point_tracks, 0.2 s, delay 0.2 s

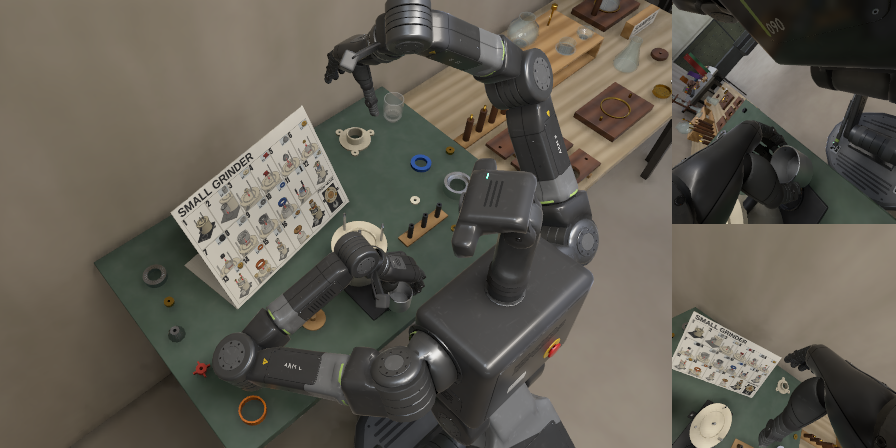R 29 -237 1065, 1 58 82, -65 -62 44, 96, tips 15 -12 123, 21 106 124, 4 106 125, -13 107 122, -28 104 102. L 144 156 1332, 0 57 82, -95 26 -18, 49, tips 15 -15 124, 21 -80 125, 4 -79 125, -12 -74 122, -27 -76 109. Base. Camera 2078, -1 -57 -82
0: (351.7, 36.1, 0.967)
1: (372.7, 108.7, 1.040)
2: (330.0, 75.4, 1.091)
3: (0.015, -0.012, 0.123)
4: (0.021, 0.106, 0.124)
5: (0.004, 0.106, 0.125)
6: (-0.013, 0.107, 0.122)
7: (-0.028, 0.104, 0.102)
10: (403.9, 264.8, 1.233)
11: (384.4, 296.4, 1.325)
12: (412.9, 287.9, 1.338)
13: (0.015, -0.015, 0.124)
14: (0.021, -0.080, 0.125)
15: (0.004, -0.079, 0.125)
16: (-0.012, -0.074, 0.122)
17: (-0.027, -0.076, 0.109)
base: (0.000, 0.000, 0.000)

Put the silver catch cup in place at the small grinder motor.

0: (351.6, 36.2, 0.967)
1: (372.6, 108.8, 1.040)
2: (329.9, 75.5, 1.091)
10: (405.4, 267.8, 1.264)
11: (389.7, 297.5, 1.358)
12: (411.7, 291.2, 1.367)
13: (0.016, -0.030, 0.122)
14: (0.021, -0.071, 0.124)
15: (0.004, -0.074, 0.124)
